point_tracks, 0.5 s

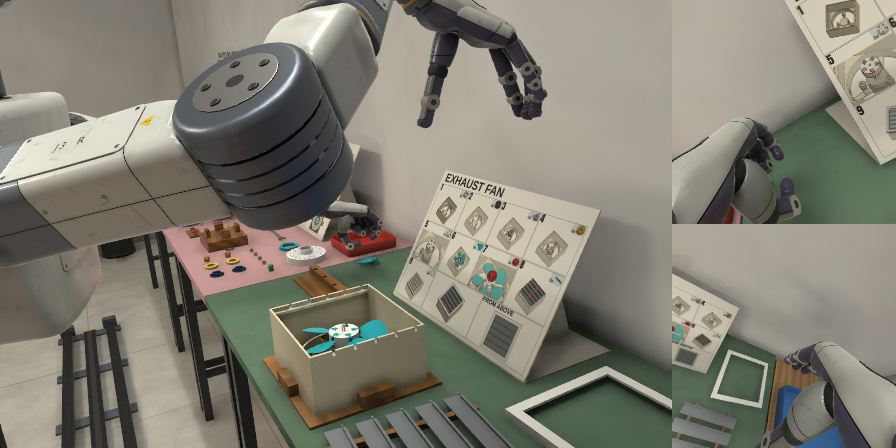R 160 -129 668, 8 95 29, 98 -13 14, 96, tips 15 -12 123, 21 106 124, 4 106 125, -13 107 122, -28 104 102. L 74 50 1384, 38 90 22, -85 43 -29, 12, tips 17 -28 106, 18 -67 108, 6 -44 74, -10 -40 66, -21 -39 59. Base. Camera 1346, -8 -95 -29
0: (472.4, 0.4, 0.633)
1: (425.5, 116.4, 0.660)
2: (520.7, 106.2, 0.677)
3: (0.015, -0.012, 0.123)
4: (0.021, 0.106, 0.124)
5: (0.004, 0.106, 0.125)
6: (-0.013, 0.107, 0.122)
7: (-0.028, 0.104, 0.102)
10: (346.8, 198.4, 1.357)
11: (360.1, 247.0, 1.379)
12: (371.5, 241.0, 1.388)
13: (0.017, -0.028, 0.106)
14: (0.018, -0.067, 0.108)
15: (0.006, -0.044, 0.074)
16: (-0.010, -0.040, 0.066)
17: (-0.021, -0.039, 0.059)
base: (0.000, 0.000, 0.000)

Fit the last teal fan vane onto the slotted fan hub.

0: (472.3, 0.8, 0.634)
1: (425.4, 116.7, 0.660)
2: (520.7, 106.5, 0.677)
10: (350.9, 205.1, 1.439)
11: (367.9, 248.6, 1.468)
12: (376.4, 241.3, 1.483)
15: (0.006, -0.043, 0.074)
